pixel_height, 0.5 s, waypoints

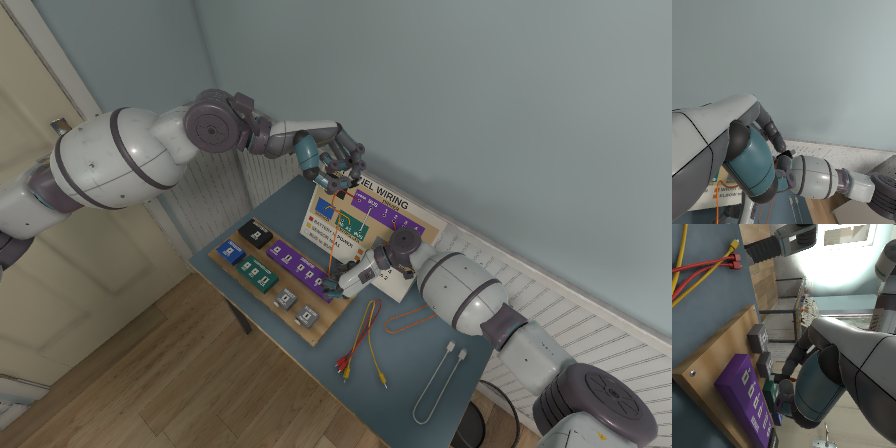R -1 799 412, -69 61 39, -55 -9 -83, 0, tips 23 42 133, 27 71 136, 9 56 78. L 44 398 397, 66 53 -53, -62 0 -78, 1, tips 26 -42 135, 27 -70 136, 9 -56 78. Base. Camera 910, 3 80 61, 100 -3 0

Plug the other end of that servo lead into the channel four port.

R326281079495510507499t504518490i503482489m500500500 L351187495500500500499t501489495i502509495m500500499 B500500500
